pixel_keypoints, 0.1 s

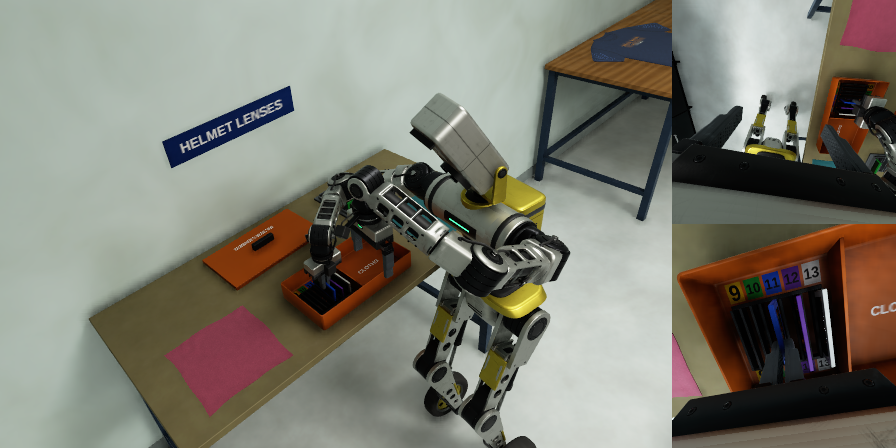R -36 187 1656, 4 74 67, 75 -47 47, 5. L 85 80 1227, 11 79 61, -54 -47 70, 110. Base. Camera 1215, -11 -79 -61

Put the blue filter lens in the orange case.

R485549502487590503490587501 L532488500 B500500500
